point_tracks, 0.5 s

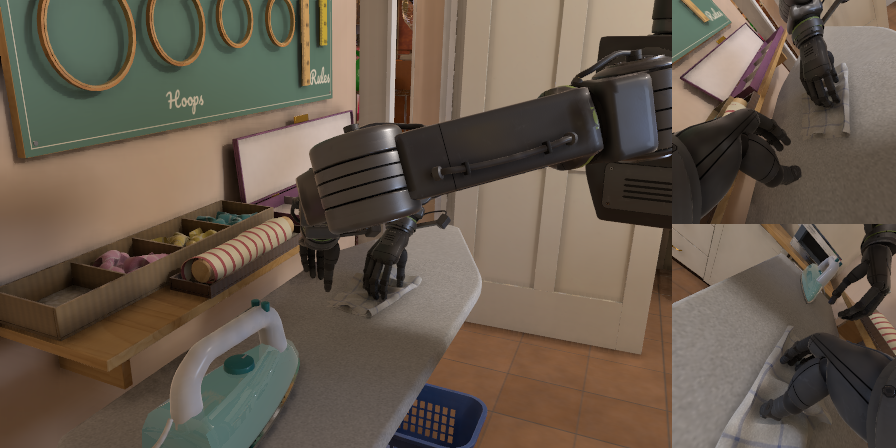R 109 129 1157, -1 96 29, -58 24 -78, 60, tips 12 3 105, 17 71 106, 4 79 106, -11 75 103, -23 76 91. L -15 95 1011, 0 92 38, 8 38 -92, 30, tips 12 -18 105, 18 -60 105, 3 -61 105, -11 -61 102, -23 -63 92. Base. Camera 1366, 0 -95 -30
0: (391.6, 230.4, 1.121)
1: (399.5, 281.5, 1.188)
2: (379.1, 294.5, 1.126)
3: (0.012, 0.003, 0.105)
4: (0.017, 0.071, 0.106)
5: (0.004, 0.079, 0.106)
6: (-0.011, 0.075, 0.103)
7: (-0.023, 0.076, 0.091)
10: (326.1, 213.7, 0.965)
11: (327.2, 284.7, 0.988)
12: (325.2, 271.4, 1.034)
13: (0.012, -0.018, 0.105)
14: (0.018, -0.060, 0.105)
15: (0.003, -0.061, 0.105)
16: (-0.011, -0.061, 0.102)
17: (-0.023, -0.063, 0.092)
base: (0.000, 0.000, 0.000)

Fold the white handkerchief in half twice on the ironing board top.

0: (393.8, 216.3, 1.119)
1: (400.0, 269.8, 1.182)
2: (379.4, 280.6, 1.118)
3: (0.013, 0.003, 0.105)
4: (0.018, 0.076, 0.105)
5: (0.004, 0.078, 0.106)
6: (-0.011, 0.075, 0.102)
10: (325.8, 213.7, 0.965)
11: (326.9, 284.8, 0.988)
12: (324.9, 271.3, 1.034)
15: (0.003, -0.060, 0.105)
16: (-0.011, -0.060, 0.102)
17: (-0.023, -0.062, 0.092)
